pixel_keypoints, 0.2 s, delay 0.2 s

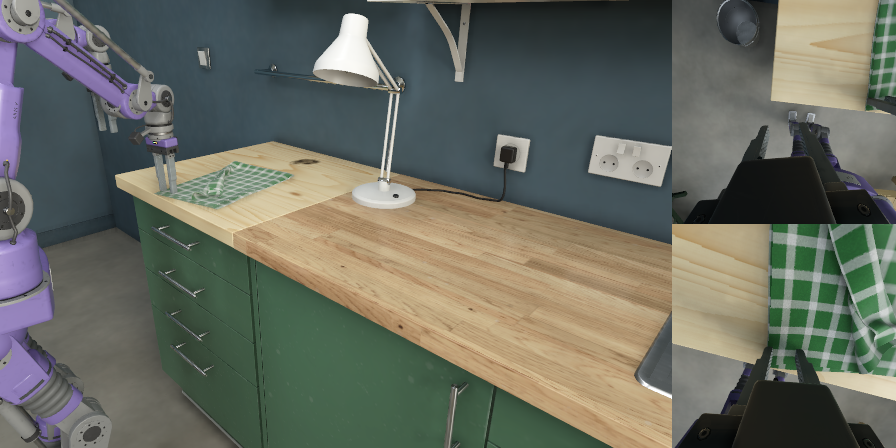R -458 -100 1327, 1 92 38, 85 20 -49, 32. L -654 -277 1395, -1 92 39, 85 21 -49, 42. Camera 445, 0 -92 -39

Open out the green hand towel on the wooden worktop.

R326380500327444498337447502 L265290500
